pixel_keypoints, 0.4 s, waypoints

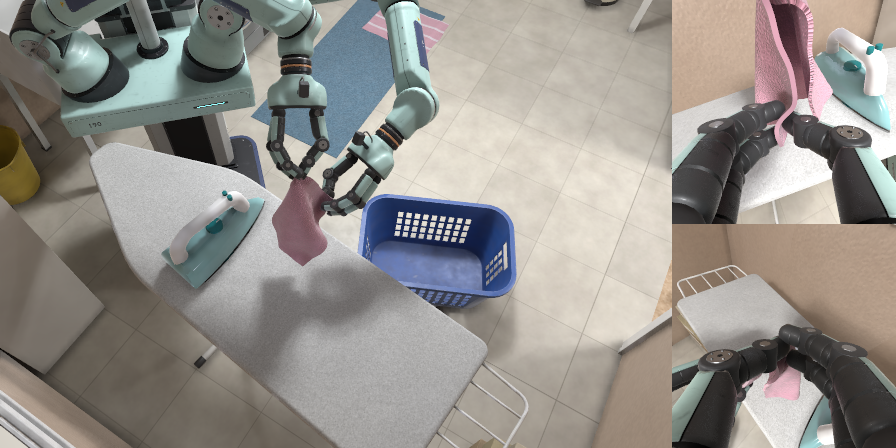R -71 -107 1048, 2 99 11, -98 4 -17, 0, tips 0 -5 176, 15 4 177, -15 13 178. L -14 -46 1178, -67 74 6, -60 -59 53, 0, tips 0 8 177, 15 -8 179, -15 -8 178. Camera 2030, 1 -52 -86

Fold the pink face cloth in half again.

R463322496472415507458416505t500517490i500485493m500484494 L548418458507475477511485468t500478488i500518492m500517492
